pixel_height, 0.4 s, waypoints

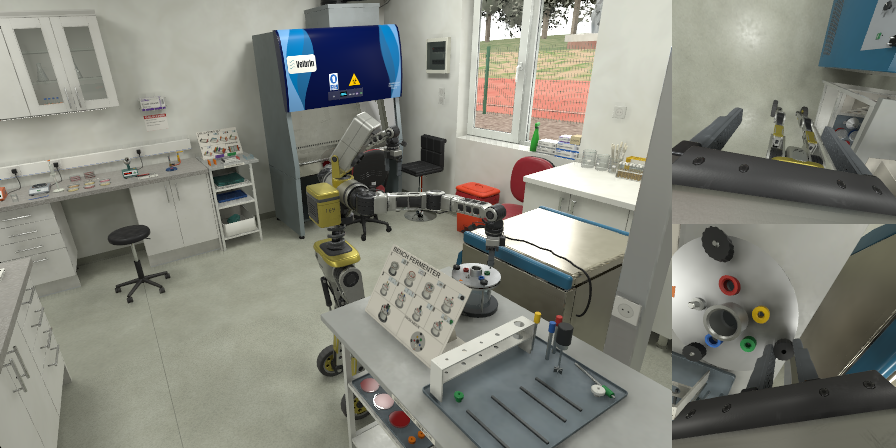R 565 826 1476, 0 100 0, 36 0 93, 26. L 266 631 2182, 0 100 0, 40 0 -92, 110. Base. Camera 1004, -3 39 92, 100 7 0

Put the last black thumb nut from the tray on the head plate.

R490261176500535500474 L392170373 B500500500
